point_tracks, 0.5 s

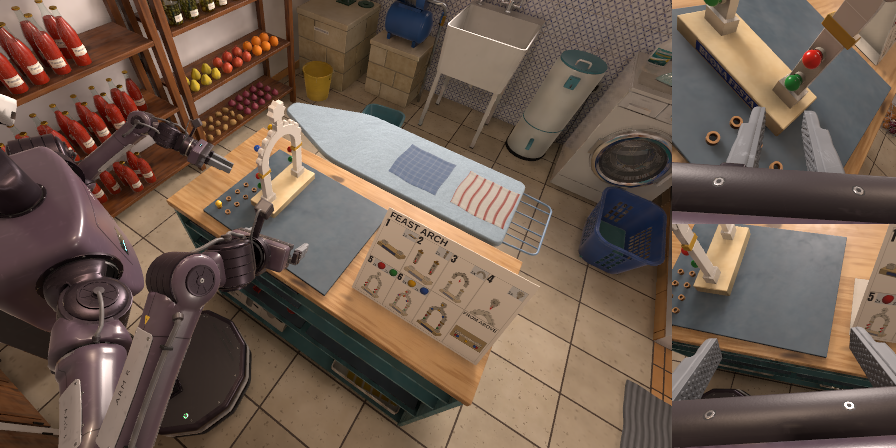R -125 35 700, 18 -13 98, 95 29 -13, 110. L -369 -195 1117, 83 42 35, 8 54 -84, 31. Base. Camera 968, 6 -58 -81
0: (253.6, 251.1, 0.583)
1: (249.5, 230.4, 0.709)
2: (305.3, 248.5, 0.692)
10: (192.9, 148.4, 1.075)
11: (226.0, 169.0, 1.096)
12: (228.9, 163.2, 1.139)
base: (0.000, 0.000, 0.000)

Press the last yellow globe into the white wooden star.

0: (253.7, 251.0, 0.583)
1: (249.6, 230.4, 0.709)
2: (305.4, 248.5, 0.692)
10: (179.6, 163.2, 1.057)
11: (209.8, 189.4, 1.105)
12: (213.9, 179.6, 1.139)
